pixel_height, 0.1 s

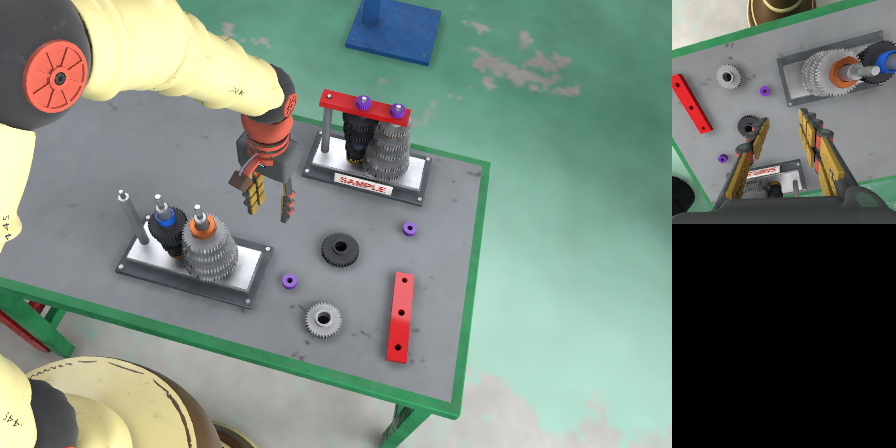R -63 799 533, -1 100 -1, -90 0 43, 49. Base. Camera 1007, 6 85 53, 100 -7 0

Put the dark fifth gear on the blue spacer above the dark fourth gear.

R292214170500507499500 B500500500
